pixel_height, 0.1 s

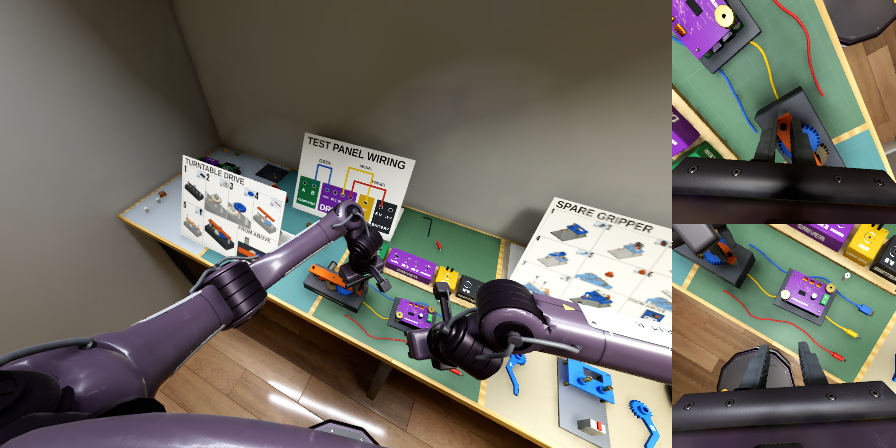R 184 599 201, -4 93 37, 99 0 12, 34. L 66 700 377, 0 100 0, -90 0 -44, 15. Base. Camera 782, 0 75 67, 100 0 0

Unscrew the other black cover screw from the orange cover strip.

R420337184500500500500 L358286083500550500500
